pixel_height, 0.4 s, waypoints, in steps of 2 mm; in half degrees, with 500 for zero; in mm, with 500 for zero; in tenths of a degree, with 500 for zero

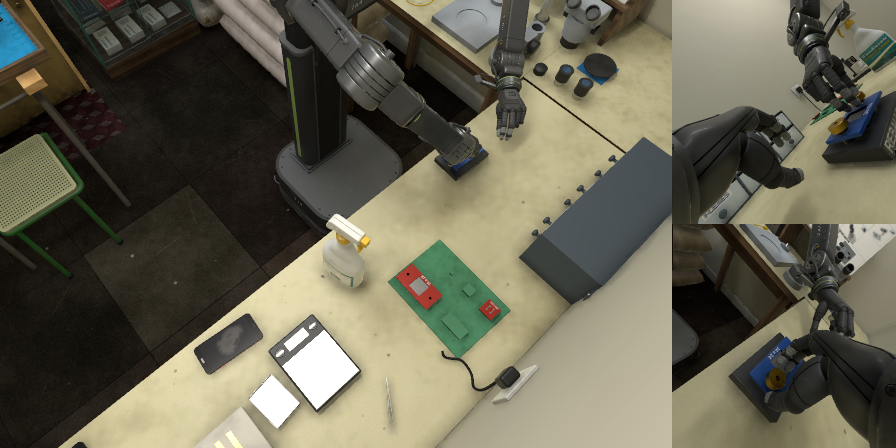R 314 1035 686, 0 100 0, 64 -1 77, 36, tips 12 15 104, 20 64 105, 5 63 105, -8 34 55, -18 33 50. L 440 1025 751, -5 71 -70, 5 71 71, 38, tips 13 -14 105, 20 -65 105, 5 -64 105, -8 -34 55, -18 -33 50. Base. Camera 1903, 0 90 43, 100 0 0

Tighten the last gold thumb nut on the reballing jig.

R455156434500418500500t500499500i500500500m500501500r500500500l500500500 L501133439500500500501t501500500i499500500r500500500l500500499 B500500500
